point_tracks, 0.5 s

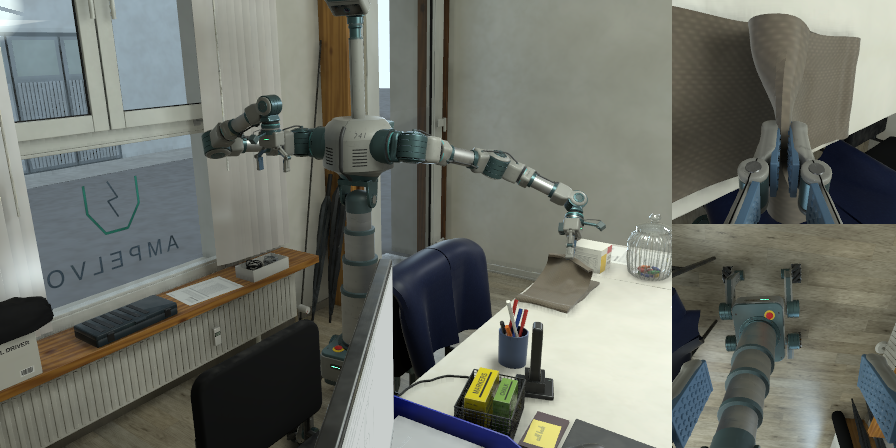R -211 -179 1983, 3 96 27, -87 -11 48, 96. L 814 112 2040, -25 88 -40, -50 -47 -73, 4. Base. Camera 1539, -4 -96 -27
0: (270.3, 134.5, 1.950)
1: (286.8, 171.1, 1.955)
2: (258.7, 169.0, 2.011)
10: (572.3, 224.8, 2.088)
11: (568.4, 253.7, 2.031)
12: (569.8, 256.7, 2.049)
base: (0.000, 0.000, 0.000)

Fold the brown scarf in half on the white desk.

0: (270.2, 134.5, 1.950)
1: (286.8, 171.2, 1.955)
2: (258.7, 169.0, 2.011)
10: (573.8, 230.8, 2.109)
11: (570.5, 260.7, 2.059)
12: (571.7, 262.8, 2.074)
